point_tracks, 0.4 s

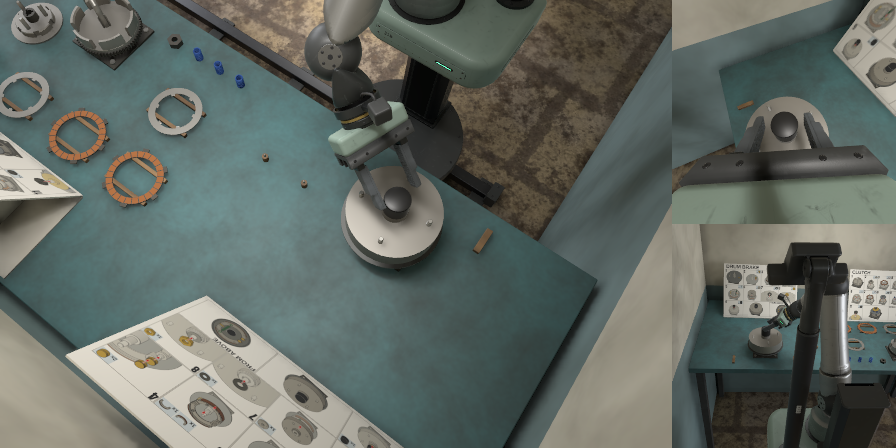R 91 -52 768, 43 81 41, -83 53 -18, 56. Camera 863, 0 -33 -94
0: (363.2, 119.0, 0.718)
1: (414.8, 176.3, 0.775)
2: (374.8, 202.2, 0.761)

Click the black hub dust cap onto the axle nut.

0: (349.0, 78.0, 0.678)
1: (404.6, 141.6, 0.734)
2: (362.0, 168.2, 0.721)
